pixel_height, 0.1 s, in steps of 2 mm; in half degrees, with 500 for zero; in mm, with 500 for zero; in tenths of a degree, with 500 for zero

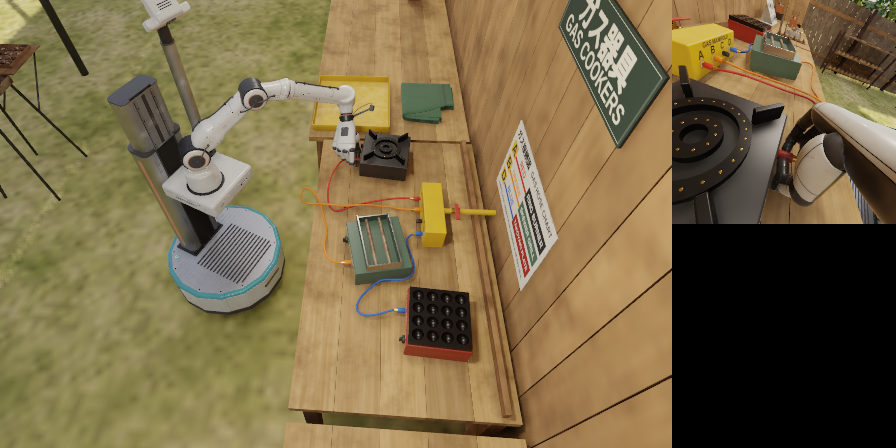R 68 1365 1393, 26 96 -7, -27 0 -96, 2, tips 24 49 154, 26 82 156, 10 64 89, -15 61 80, -31 59 73. Base. Camera 2212, -2 80 60, 100 2 0

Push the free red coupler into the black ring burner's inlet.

R357160424500503499498t502516492i503484492m500499501r500500500l501500500 B500500500
